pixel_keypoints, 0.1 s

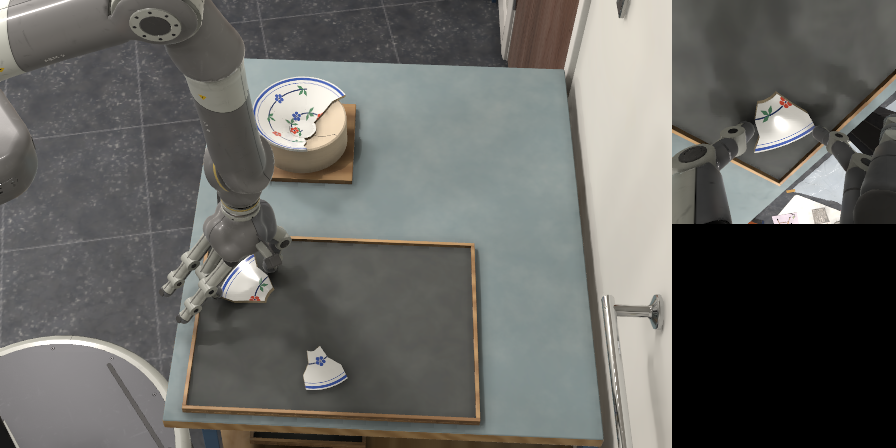R -154 85 1854, -5 63 78, -84 40 -37, 80, tips 0 -53 176, 30 125 157, 0 50 178, -30 124 158. Base. Camera 2359, 0 -61 -79

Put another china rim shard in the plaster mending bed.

R405510501433557502379597501t500501501i500500500m500500500r500501499 B500500500
